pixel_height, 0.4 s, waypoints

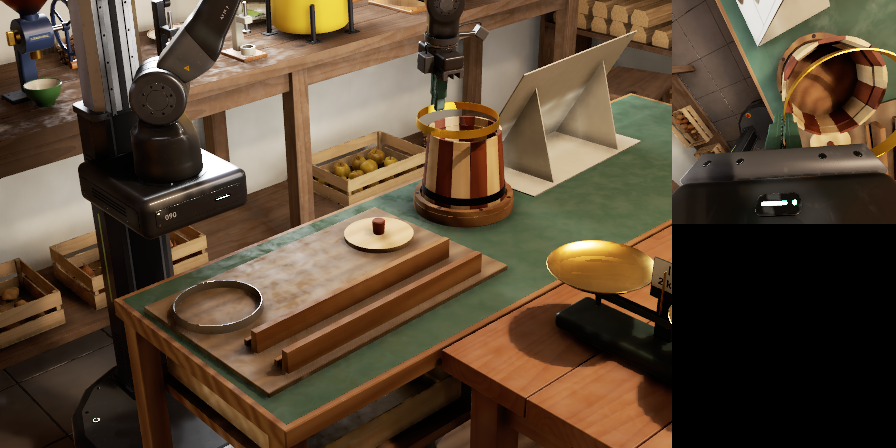R 185 723 1979, -4 100 7, 41 8 -91, 3. Base. Camera 936, -2 45 89, 100 4 0

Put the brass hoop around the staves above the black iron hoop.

R445101208500500499497 B500500500
